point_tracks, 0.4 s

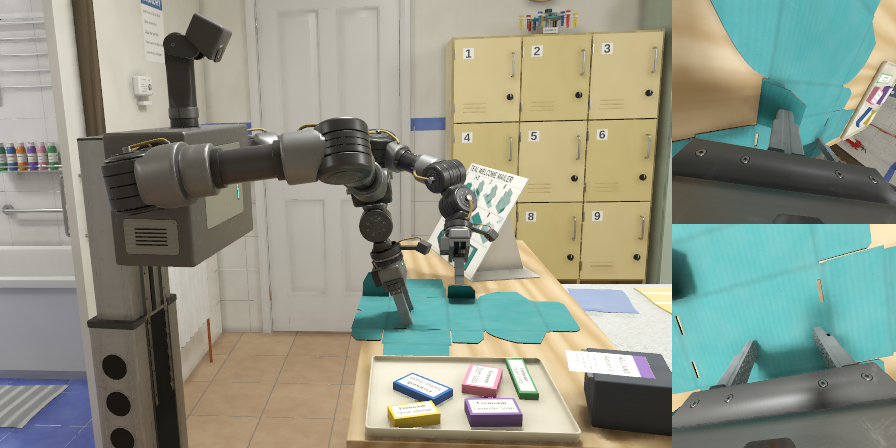R 156 193 1312, 34 93 14, -15 20 -97, 79. L 291 142 1417, -6 92 -39, -14 -39 -91, 0. Base. Camera 472, -3 -98 -20
0: (388.6, 260.6, 1.295)
1: (407.2, 303.7, 1.360)
2: (405.6, 319.4, 1.264)
10: (457.4, 235.9, 1.464)
11: (458.7, 281.8, 1.408)
12: (458.3, 284.4, 1.426)
base: (0.000, 0.000, 0.000)

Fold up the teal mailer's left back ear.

0: (389.0, 263.1, 1.296)
1: (407.2, 306.1, 1.361)
2: (405.8, 322.0, 1.265)
10: (457.5, 245.8, 1.443)
11: (458.8, 292.8, 1.387)
12: (458.4, 295.2, 1.405)
